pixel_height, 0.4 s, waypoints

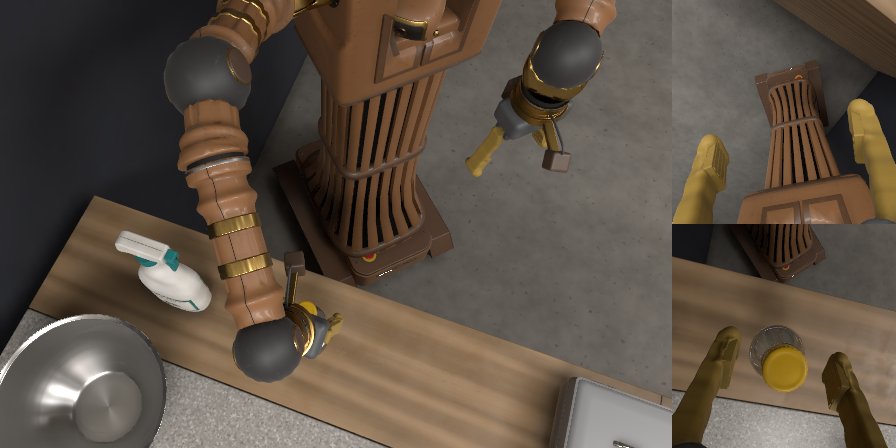R -32 771 177, 15 91 38, 93 0 -37, 70. L 261 690 400, 0 100 0, -91 0 -42, 100. Camera 970, 1 93 38, 100 -1 0

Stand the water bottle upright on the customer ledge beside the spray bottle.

R305313216499500501504 L507150281500500500500
